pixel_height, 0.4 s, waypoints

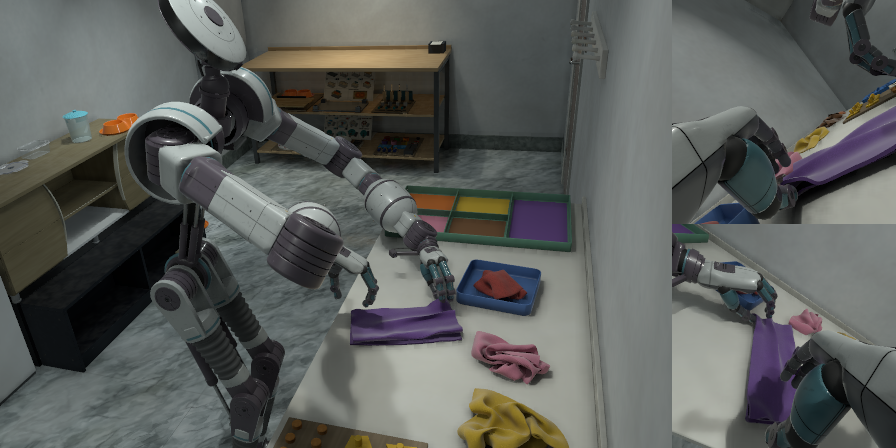R -22 928 1396, 0 100 0, 93 0 -37, 66, tips 21 15 153, 30 101 154, 5 101 155. L 226 979 1433, 16 68 -71, -14 73 67, 28, tips 21 -34 153, 30 -82 154, 6 -82 154. Base. Camera 1024, -3 45 89, 100 7 0

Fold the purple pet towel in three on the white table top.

R352294096500500500499t500500500i500500500m500500500 L439293048501501500502t500501500i500500501m500499500
